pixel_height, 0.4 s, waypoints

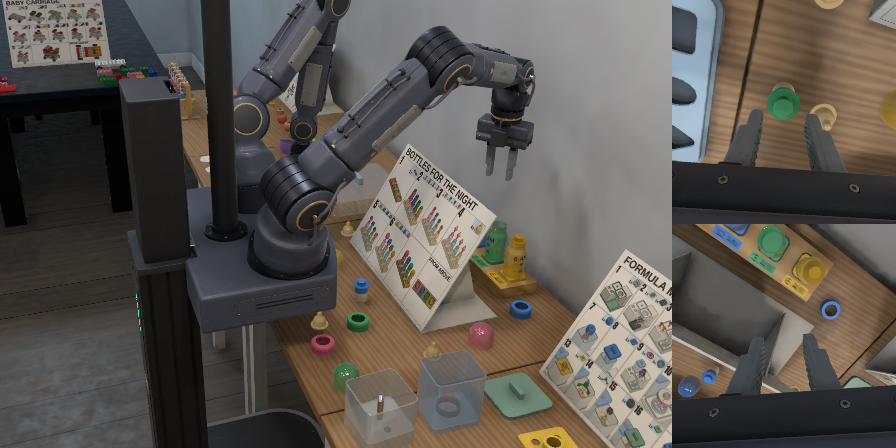R 378 647 1478, 2 100 3, 86 0 -51, 34. L -63 859 1708, 0 100 0, 53 0 -85, 37. Base. Camera 954, 1 47 88, 100 -3 0

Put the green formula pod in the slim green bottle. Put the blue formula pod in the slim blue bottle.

R456174305504451499500 L302205095 B500500500
